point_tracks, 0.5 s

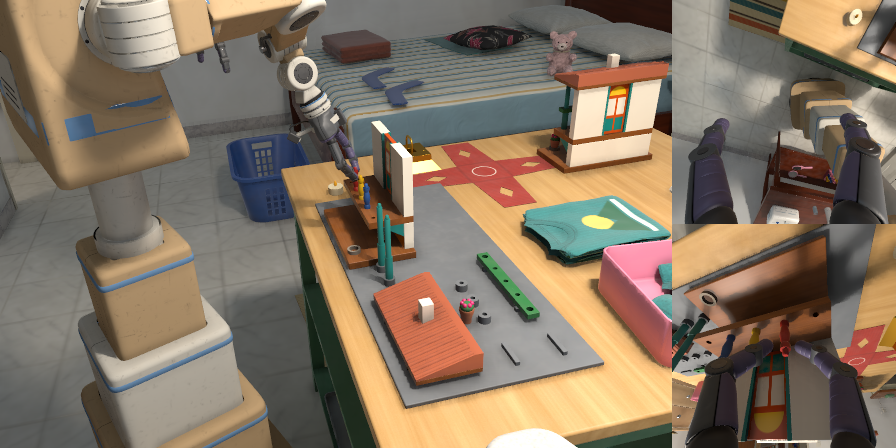R 37 -114 1334, 49 78 40, 13 -51 85, 25, tips 0 -21 146, 0 21 147. L -296 -390 1508, 7 88 47, 56 35 -75, 126, tips 0 75 146, 0 -74 147. Base. Camera 1457, -7 -88 -47
0: (324.7, 121.8, 1.287)
1: (351.4, 174.1, 1.315)
2: (353.6, 164.8, 1.353)
3: (0.000, -0.021, 0.146)
4: (0.000, 0.021, 0.147)
10: (203.4, 8.9, 1.451)
11: (224.9, 65.9, 1.453)
12: (199.6, 56.1, 1.562)
13: (0.000, 0.075, 0.146)
14: (0.000, -0.074, 0.147)
base: (0.000, 0.000, 0.000)

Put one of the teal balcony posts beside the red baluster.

0: (323.7, 111.0, 1.276)
1: (350.5, 164.0, 1.304)
2: (352.9, 154.8, 1.343)
10: (203.3, 8.9, 1.451)
11: (224.9, 65.9, 1.453)
12: (199.6, 56.1, 1.562)
